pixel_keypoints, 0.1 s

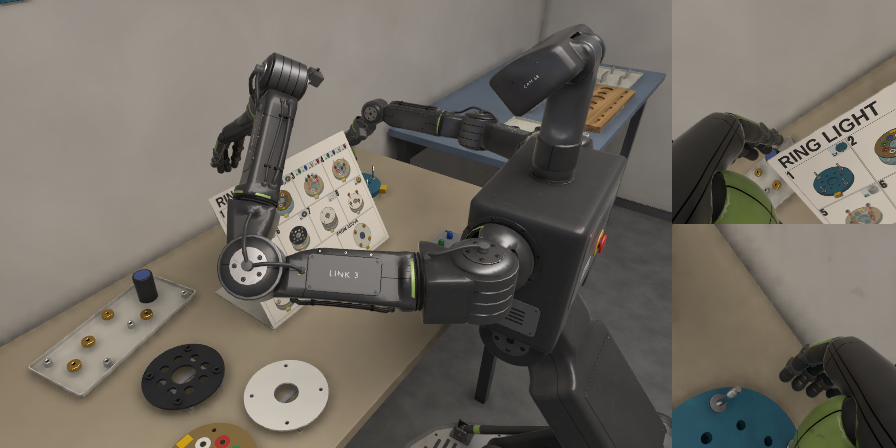R 11 -156 1548, 2 83 55, -97 -12 23, 71, tips 15 4 125, 21 90 125, 4 89 125, -12 90 122, -27 92 108. L -153 -98 956, 2 83 55, 81 30 -50, 96, tips 15 12 123, 21 -106 124, 4 -106 125, -13 -107 122, -28 -104 102. Base. Camera 1614, -2 -83 -55

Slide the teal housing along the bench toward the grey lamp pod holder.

R502370502516426503490423501t500500500m500500500r500500500l500500501 L410329500
